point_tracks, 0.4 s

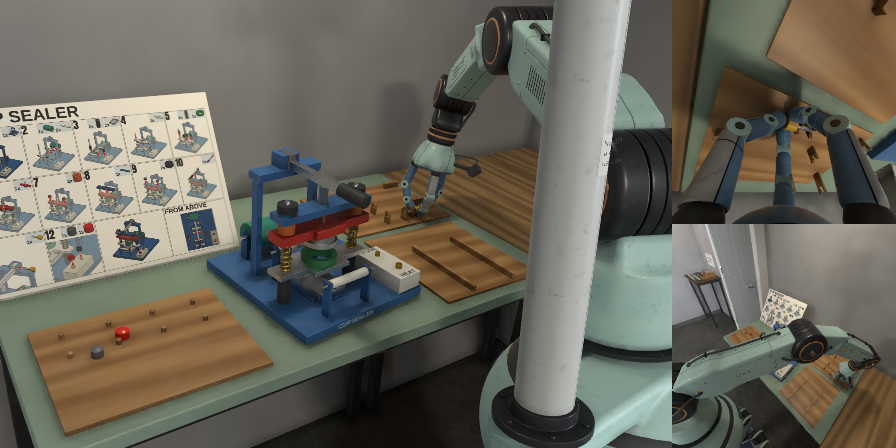R 184 -37 1388, -25 92 31, -80 -1 -60, 9, tips 0 -6 145, 14 7 147, -14 7 147. Base. Camera 571, 7 -90 -43
0: (434.8, 154.3, 1.351)
1: (423.4, 206.5, 1.396)
2: (413.9, 206.2, 1.379)
3: (0.000, -0.006, 0.145)
4: (0.014, 0.007, 0.147)
5: (-0.014, 0.007, 0.147)
base: (0.000, 0.000, 0.000)

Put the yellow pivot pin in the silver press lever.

0: (435.2, 151.8, 1.348)
1: (422.3, 204.1, 1.391)
2: (415.7, 203.9, 1.379)
3: (0.000, -0.005, 0.145)
4: (0.009, 0.007, 0.145)
5: (-0.008, 0.007, 0.145)
